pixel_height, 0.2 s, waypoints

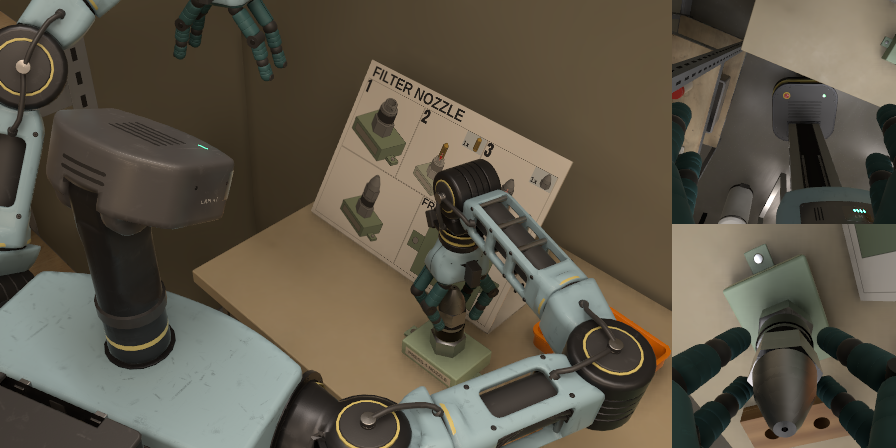R 171 884 866, 0 100 0, 93 0 36, 40, tips 19 -28 131, 19 28 131, -19 29 131, -19 -28 131. L -140 543 1003, 0 100 0, 90 0 -43, 112, tips 19 66 131, 19 -66 131, -19 -66 131, -19 66 131. Base. Camera 992, 0 64 77, 100 0 0

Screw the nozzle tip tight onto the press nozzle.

R450308108500425500499t500499500i500500500m500500500r500499500 L228053449 B500500500
